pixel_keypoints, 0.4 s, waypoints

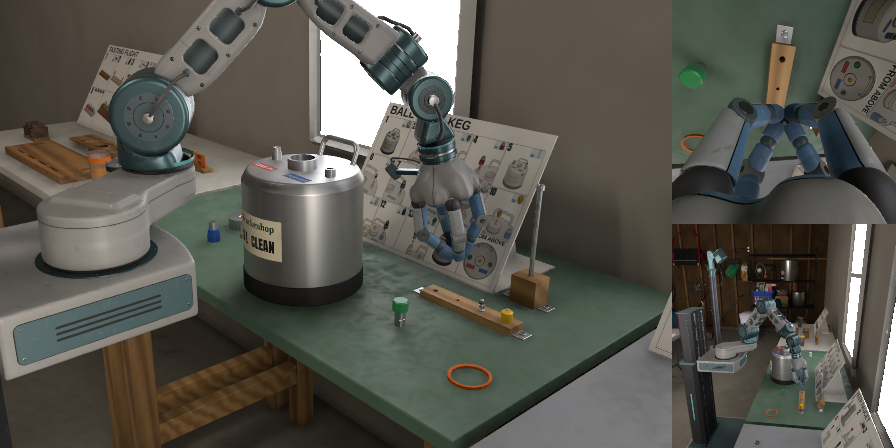R 197 40 1204, 23 90 36, 97 -24 0, 6, tips 0 -12 157, 13 0 157, 0 13 157, -12 0 157. Base. Camera 554, 1 -94 -34

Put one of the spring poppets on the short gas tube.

R547330484566435484575426490t500508496i489500494m500487493r512500493 B500500500
